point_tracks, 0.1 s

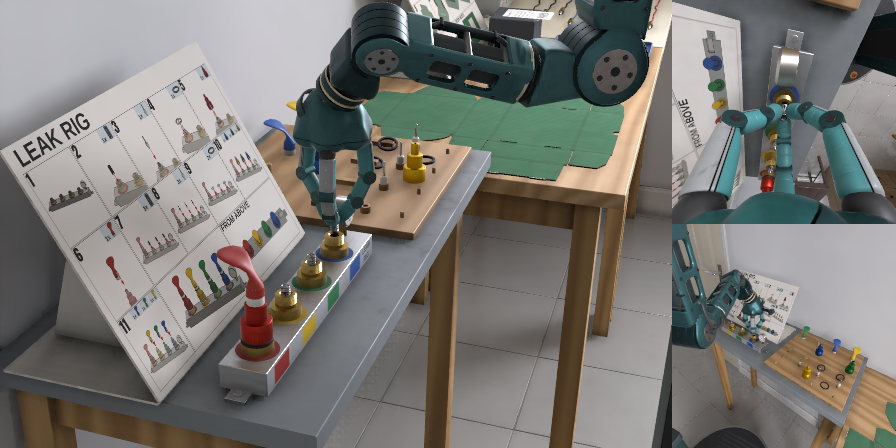R -3 -17 1256, 1 90 43, 77 27 -58, 6, tips 0 -11 152, 10 6 152, -10 6 152. Base. Camera 605, 0 -90 -43
0: (332.1, 119.3, 1.205)
1: (325.0, 206.8, 1.264)
2: (340.9, 212.3, 1.249)
3: (0.000, -0.011, 0.152)
4: (0.010, 0.006, 0.152)
5: (-0.010, 0.006, 0.152)
base: (0.000, 0.000, 0.000)

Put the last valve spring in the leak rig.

0: (332.1, 124.9, 1.208)
1: (326.9, 212.5, 1.265)
2: (339.0, 216.8, 1.254)
3: (0.000, -0.005, 0.149)
4: (0.001, 0.002, 0.148)
5: (0.000, 0.000, 0.147)
